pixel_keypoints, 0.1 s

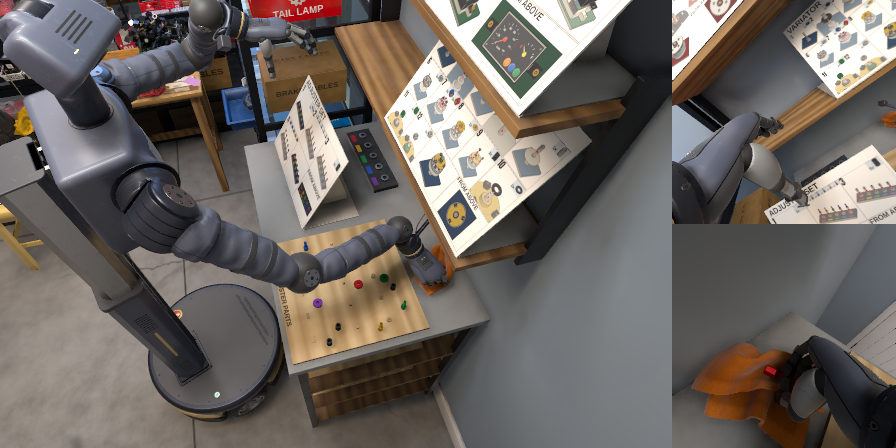R 297 150 1221, 31 38 87, 55 68 -49, 0, tips 17 37 106, 19 54 108, 7 44 65, -10 43 58, -22 41 52. L -107 -399 1016, 40 46 79, -89 41 21, 96, tips 15 12 123, 21 -106 124, 4 -106 125, -13 -107 122, -28 -104 102. Base. Camera 1082, -1 -58 -81

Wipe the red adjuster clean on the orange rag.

R589550510591563511598575507t500503499i501496498m500500500r500500500l500500500 L430197501 B500500500
